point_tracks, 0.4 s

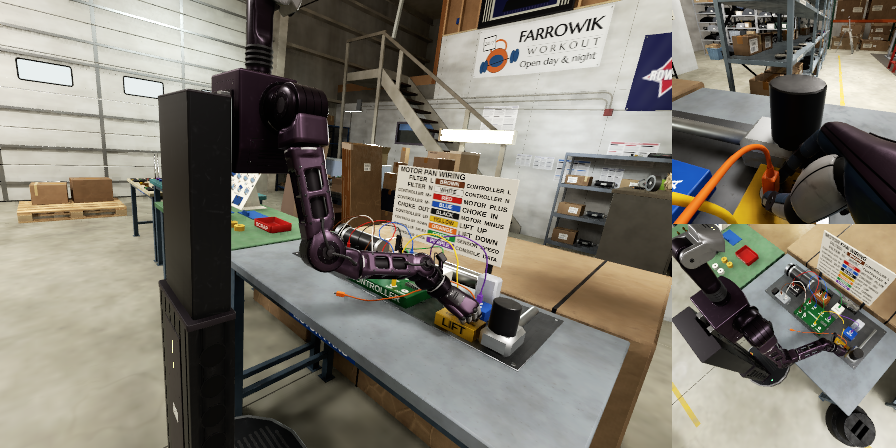R 354 243 850, 43 69 59, 64 23 -74, 5, tips 15 28 104, 13 52 106, 6 38 52, -8 36 47, -18 35 43. Base. Camera 463, 8 -97 -24
0: (459.8, 289.5, 0.780)
1: (464.7, 313.1, 0.859)
2: (473.5, 317.2, 0.841)
3: (0.015, 0.028, 0.104)
4: (0.013, 0.052, 0.106)
5: (0.006, 0.038, 0.052)
6: (-0.008, 0.036, 0.047)
7: (-0.018, 0.035, 0.043)
base: (0.000, 0.000, 0.000)

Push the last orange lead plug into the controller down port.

0: (450.4, 279.8, 0.743)
1: (450.3, 303.0, 0.833)
2: (463.9, 308.4, 0.810)
3: (0.014, 0.020, 0.104)
4: (0.012, 0.059, 0.105)
5: (0.005, 0.037, 0.059)
6: (-0.008, 0.034, 0.052)
7: (-0.018, 0.034, 0.047)
